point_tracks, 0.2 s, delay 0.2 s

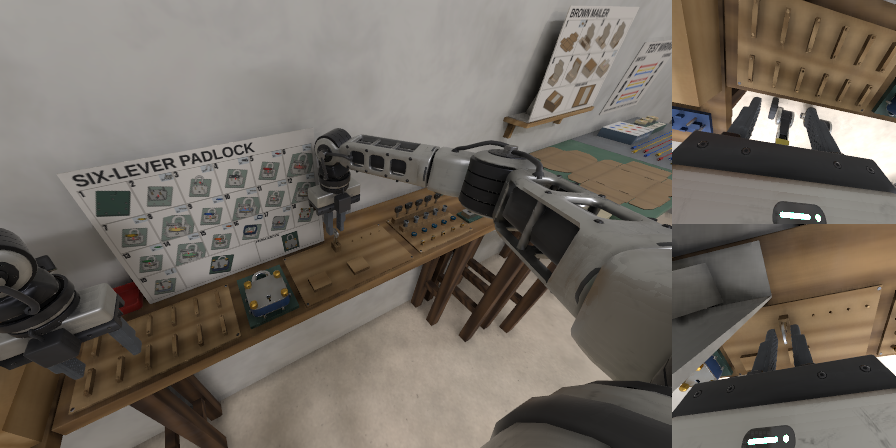R -3 9 635, 0 77 64, 86 -33 39, 20. L -345 199 380, 0 77 64, 88 -30 37, 61. Base. Camera 488, 0 -77 -64
0: (333.5, 185.0, 0.558)
1: (326.9, 229.1, 0.627)
2: (340.6, 223.8, 0.643)
10: (46.8, 312.0, 0.303)
11: (136.6, 342.7, 0.395)
12: (70.6, 369.7, 0.365)
base: (0.000, 0.000, 0.000)

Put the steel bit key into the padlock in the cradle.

0: (333.7, 189.4, 0.565)
1: (327.1, 232.5, 0.634)
2: (340.5, 227.1, 0.650)
10: (47.0, 311.9, 0.303)
11: (136.7, 342.6, 0.395)
12: (70.8, 369.6, 0.365)
